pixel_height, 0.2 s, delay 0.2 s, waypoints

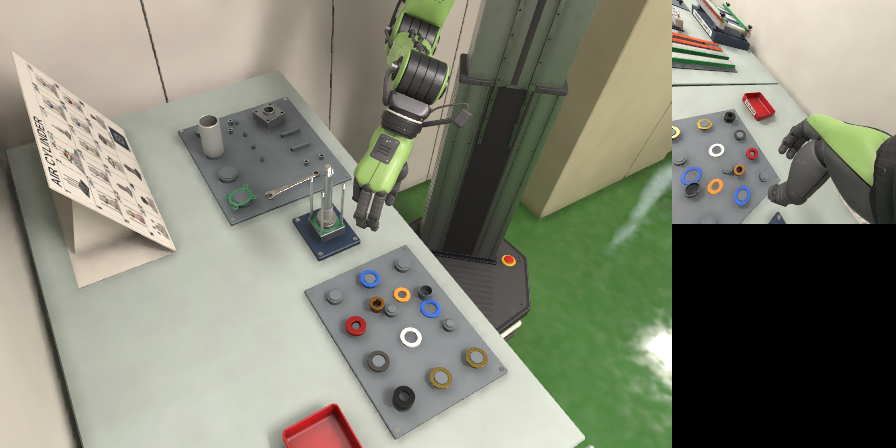R 95 668 586, 0 100 0, -56 0 -83, 47, tips 15 16 125, 24 78 125, 7 79 126, -10 40 66. Base. Camera 881, 2 77 64, 100 -3 0

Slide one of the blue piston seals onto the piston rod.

R377229163500501501500t500500500i500500500m500500500r500500499 B500500501
